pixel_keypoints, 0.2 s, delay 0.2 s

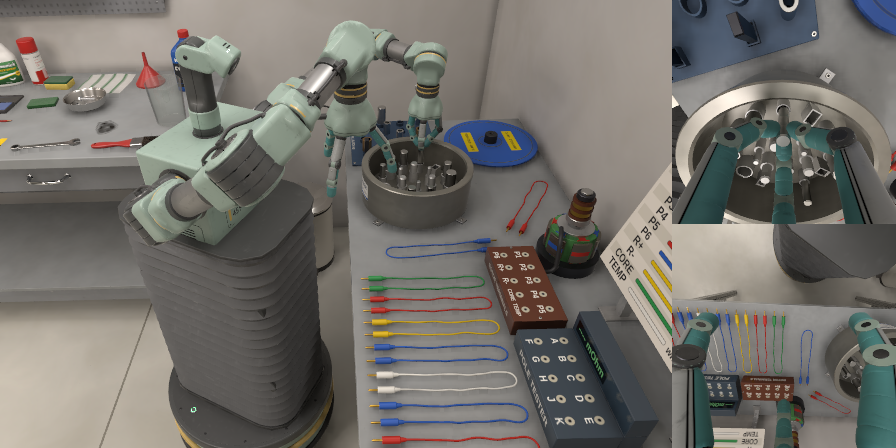R 29 -109 1006, 2 78 63, 45 -57 69, 142, tips 0 -82 147, 71 41 147, -71 41 147. L 244 -227 1447, 2 78 62, 96 -18 20, 9, tips 0 12 145, 11 -7 145, -11 -6 145. Base. Camera 1707, -2 -78 -63

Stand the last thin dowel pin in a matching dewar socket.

R513333500495448500530387500 L589325506590382506578385505t500478486i472516478m529515477 B500500500
